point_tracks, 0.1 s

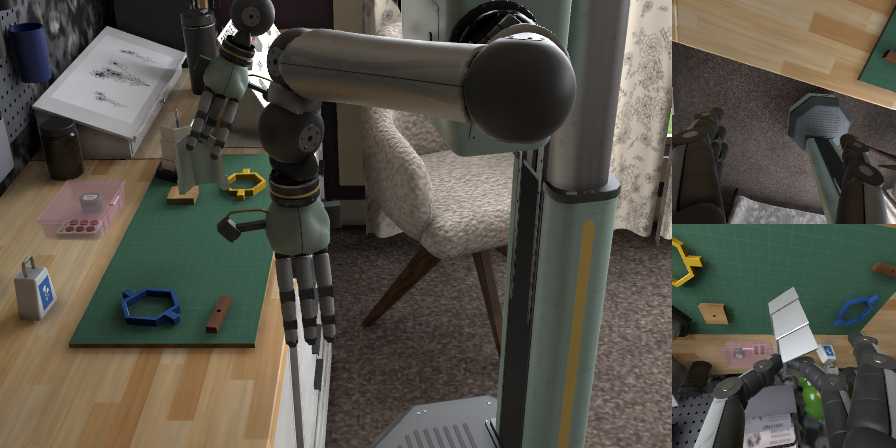R -241 -165 1588, -42 85 32, 15 41 -90, 0, tips 0 -9 144, 23 78 145, 0 6 146, -23 79 145. L -43 95 1119, 4 87 49, -17 -48 86, 126, tips 0 76 145, 23 -74 147, 0 -74 147, -23 -74 147. Base. Camera 841, -3 -87 -49
0: (227.1, 72.3, 1.550)
1: (202.2, 130.6, 1.597)
2: (202.3, 134.0, 1.579)
3: (0.000, -0.009, 0.144)
4: (0.023, 0.078, 0.145)
5: (0.000, 0.006, 0.146)
6: (-0.023, 0.079, 0.145)
10: (295.5, 214.9, 1.061)
11: (293.8, 267.5, 1.182)
12: (309.1, 330.4, 1.056)
13: (0.000, 0.076, 0.145)
14: (0.023, -0.074, 0.147)
15: (0.000, -0.074, 0.147)
16: (-0.023, -0.074, 0.147)
base: (0.000, 0.000, 0.000)

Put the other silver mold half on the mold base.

0: (222.6, 61.4, 1.571)
1: (198.1, 119.6, 1.616)
2: (198.6, 122.9, 1.598)
3: (0.000, 0.010, 0.134)
5: (0.000, -0.022, 0.128)
10: (295.8, 215.0, 1.061)
11: (294.0, 267.7, 1.182)
12: (309.3, 330.5, 1.056)
